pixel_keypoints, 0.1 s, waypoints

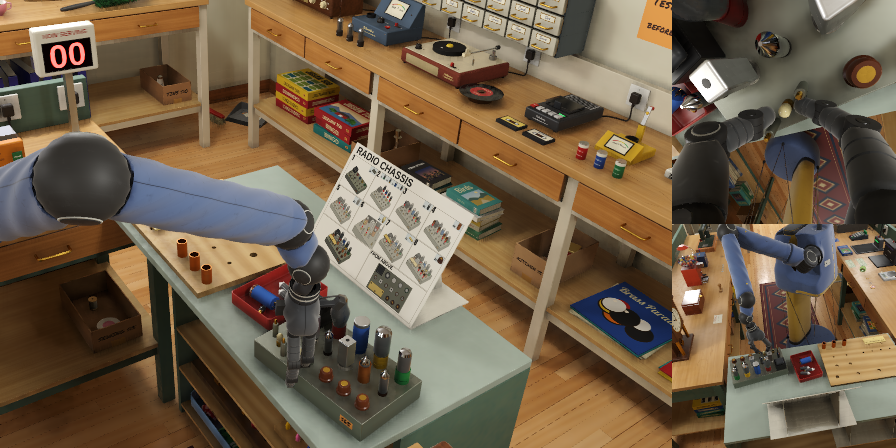R -85 255 1553, -14 70 70, 15 72 -68, 46, tips 0 -22 177, 15 21 178, -15 72 178. Base. Camera 1127, 6 -84 -53

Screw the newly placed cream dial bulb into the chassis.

R464630500456662501459706498t500500500i500499500m500500500 B500500500
